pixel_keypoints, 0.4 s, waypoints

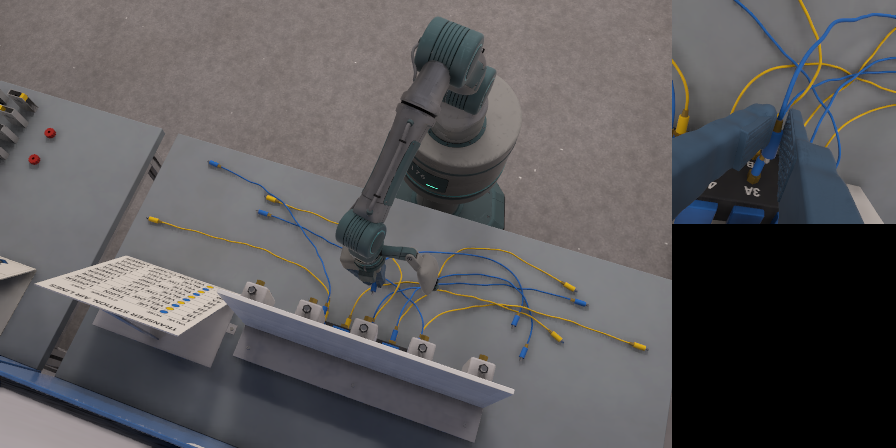R 95 126 1339, 19 44 88, 96 11 -26, 9. Base. Camera 1437, -5 -37 -93

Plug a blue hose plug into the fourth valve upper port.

R510588526513614523522618524 B501500500
